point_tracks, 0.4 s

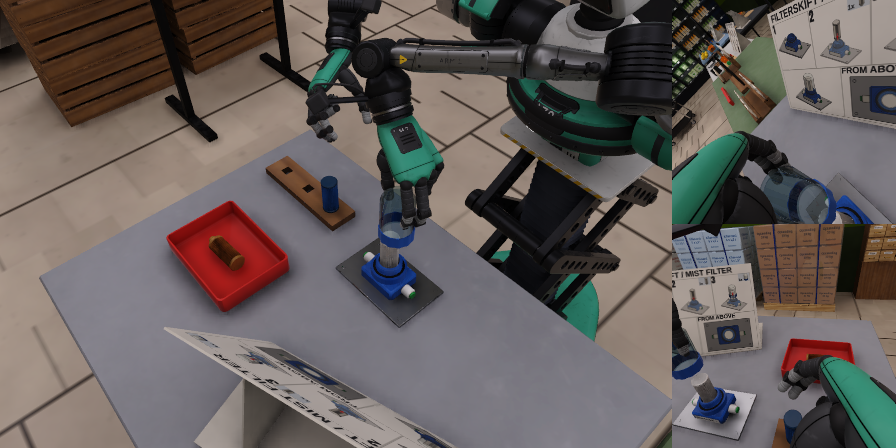R 22 -179 990, 40 89 20, -82 45 -36, 65, tips 15 7 124, 24 86 125, 6 87 125, -9 40 66, -21 39 60. L 98 -25 827, 5 67 74, -43 -66 62, 47, tips 15 -13 124, 24 -75 125, 7 -74 125, -10 -43 56, -22 -42 50. Base. Camera 809, -5 -67 -74
0: (320.2, 61.8, 0.966)
1: (365.8, 115.8, 1.005)
2: (328.0, 133.8, 0.975)
3: (0.015, 0.007, 0.124)
4: (0.024, 0.086, 0.125)
5: (0.006, 0.087, 0.125)
6: (-0.009, 0.040, 0.066)
7: (-0.021, 0.039, 0.060)
10: (402.6, 145.1, 0.738)
11: (388.5, 192.8, 0.848)
12: (410.6, 220.9, 0.806)
13: (0.015, -0.013, 0.124)
14: (0.024, -0.075, 0.125)
15: (0.007, -0.074, 0.125)
16: (-0.010, -0.043, 0.056)
17: (-0.022, -0.042, 0.050)
base: (0.000, 0.000, 0.000)

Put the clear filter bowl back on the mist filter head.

0: (320.6, 61.6, 0.966)
1: (366.2, 115.7, 1.005)
2: (328.3, 133.7, 0.975)
3: (0.015, 0.006, 0.124)
6: (-0.010, 0.040, 0.065)
10: (392.6, 147.1, 0.759)
11: (381.9, 196.4, 0.864)
12: (398.2, 217.7, 0.832)
13: (0.020, -0.059, 0.108)
14: (0.021, -0.051, 0.119)
15: (0.006, -0.052, 0.117)
